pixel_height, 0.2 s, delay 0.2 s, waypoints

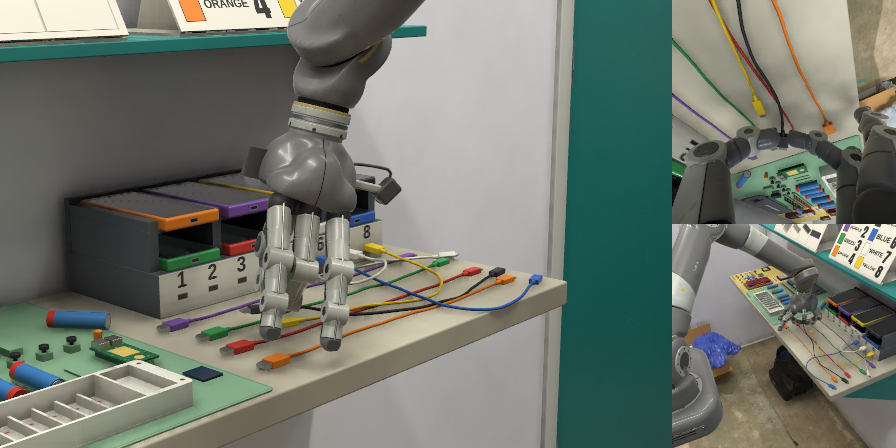R -63 316 1052, -24 96 -13, 30 -5 -95, 8, tips 0 -17 159, 30 99 174, 0 14 160, -30 102 173. Camera 352, 0 22 98, 100 1 0

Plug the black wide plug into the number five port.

R278290041500535499492t500514491i500497501m500480487r500496502
